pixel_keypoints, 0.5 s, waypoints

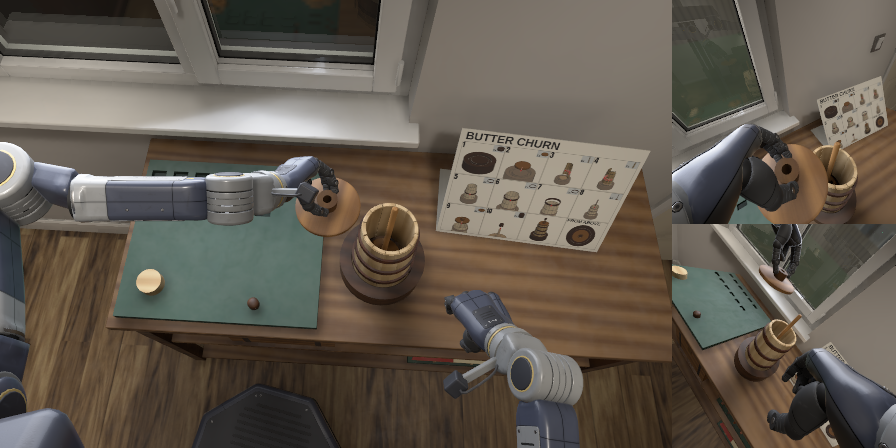R 212 178 838, 0 38 92, -32 -88 36, 29, tips 15 17 124, 15 77 125, 6 44 74, -10 40 66, -21 39 59. L -17 -45 877, 45 45 77, -23 90 -38, 30, tips 15 -23 124, 24 -68 126, 6 -68 126, -10 -43 56, -22 -42 51. Base. Camera 1195, 0 -39 -92

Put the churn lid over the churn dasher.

R639629500627672499614629501t500500500i500500500m500500500r500500500l500500500 L536396508556471505565449498t502483496i499508498m500509497r500500500l500500500 B500500500
